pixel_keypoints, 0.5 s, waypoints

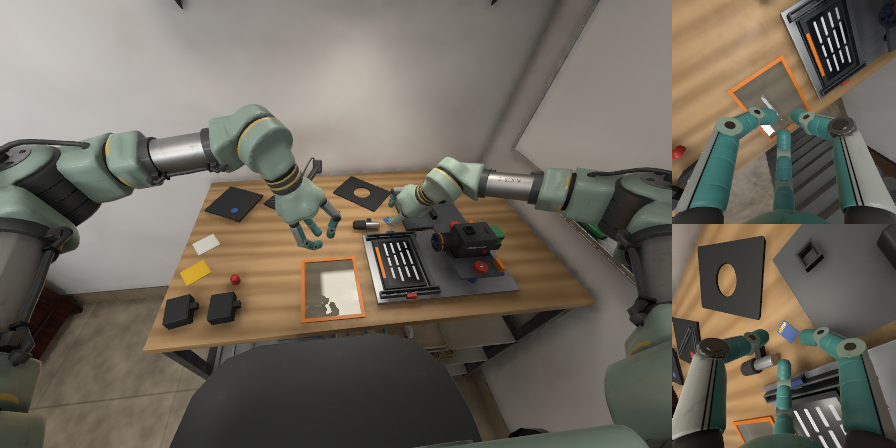R 182 -33 739, -24 25 94, 40 91 -14, 40, tips 0 -28 146, 24 14 146, -24 14 146. L -32 25 525, 34 63 70, 94 -31 -18, 20, tips 0 18 147, 16 -9 147, -15 -9 147. Base. Head -6 46. Camera 1344, 0 -69 -72

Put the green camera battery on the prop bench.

R606420388585445419590481375t500490500i508505500m491505500 L459457500492512501477519499t500500500i500500500m500501500 B500500500 E500499
